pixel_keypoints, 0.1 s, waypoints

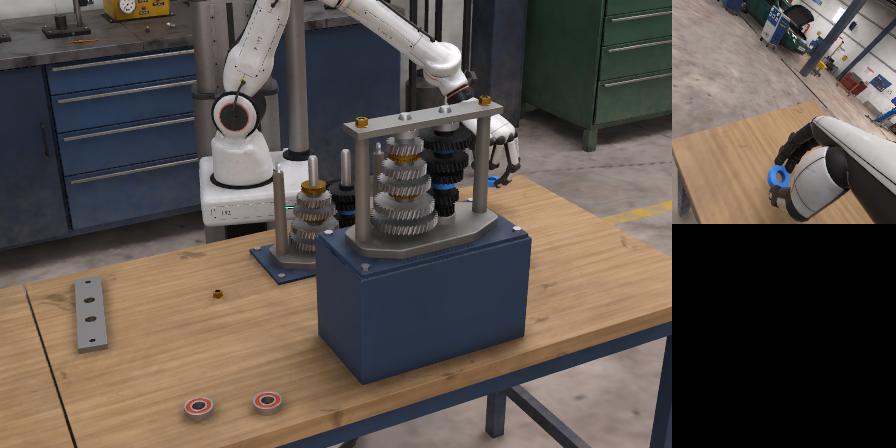R 372 -114 2116, 3 91 42, 78 25 -58, 31, tips 21 39 176, 34 92 178, 9 91 178, -15 60 80, -31 59 73. Base. Camera 1676, -2 -90 -43

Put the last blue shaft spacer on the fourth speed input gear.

R651326480642397479655402483t503531490i497482494m499485494r500501499l501500500 B500500500
